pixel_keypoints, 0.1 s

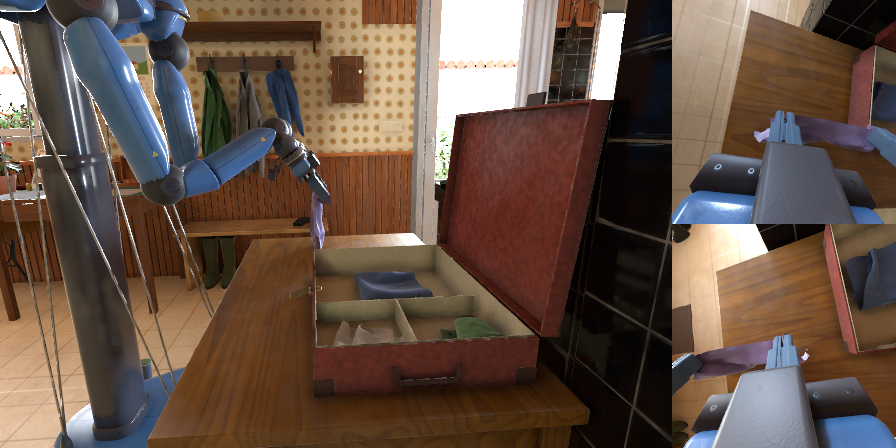R -37 -87 1085, 58 74 35, 7 38 -92, 2. L -49 -127 1247, 60 79 12, 6 11 -99, 2. Base. Camera 388, -2 -97 -24

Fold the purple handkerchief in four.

R455415505480463501480465508 L458406504479450500479450508 B500500500
